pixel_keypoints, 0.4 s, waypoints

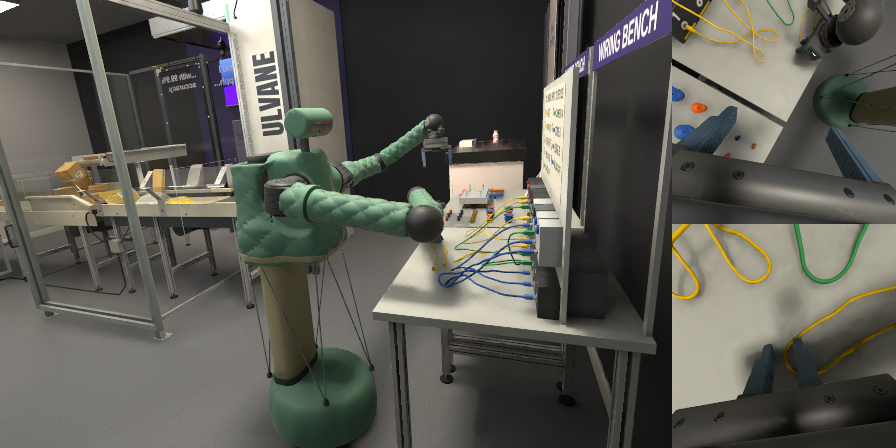R 450 66 1645, 47 88 4, -41 26 -88, 24. L 489 -291 1825, 4 98 -19, -99 6 14, 110. Base. Camera 1374, -10 -97 -24

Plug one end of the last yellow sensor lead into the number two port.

R589481495603515495601519495 L598376493590411491610409494
